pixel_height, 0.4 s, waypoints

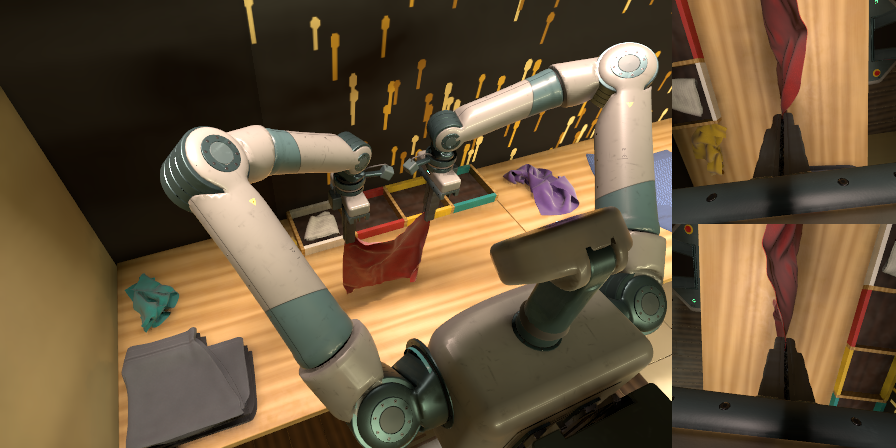R 234 784 760, 1 100 0, -33 0 94, 2. L 26 785 686, 1 100 0, 34 0 -94, 2. Base. Camera 1097, -1 73 68, 100 1 0

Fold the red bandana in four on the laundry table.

R429213312500500501498 L350235312500500501498 B500436499
